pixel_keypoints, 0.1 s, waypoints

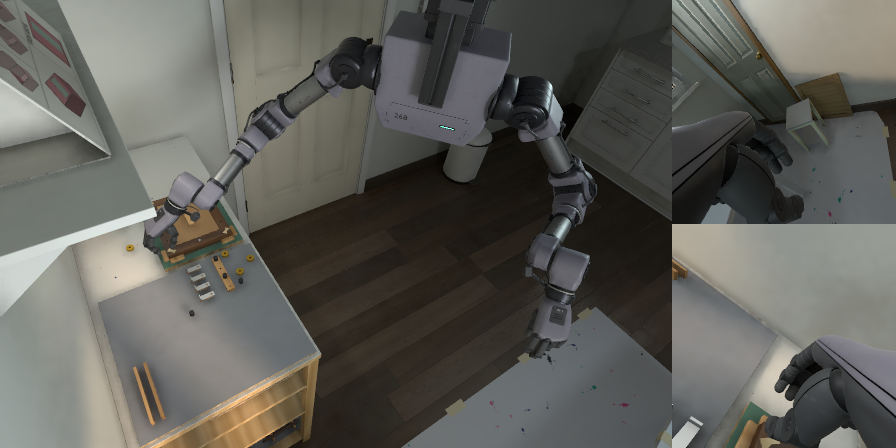R -534 73 1306, -10 71 70, -83 32 -45, 27, tips 15 26 125, 22 68 125, 5 67 125, -11 40 66, -27 37 60. L 487 296 1059, -9 68 73, 31 -68 67, 34, tips 15 -23 124, 23 -71 125, 5 -71 125, -11 -40 66, -27 -38 60. Base. Camera 1142, 8 -67 -73

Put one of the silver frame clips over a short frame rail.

R321492501339529503320537500t500500500i500500500m500500500r500500500l500501499 L711635502690657504689688499t500500500i500500500m500500499r500500500l500500499 B545509501
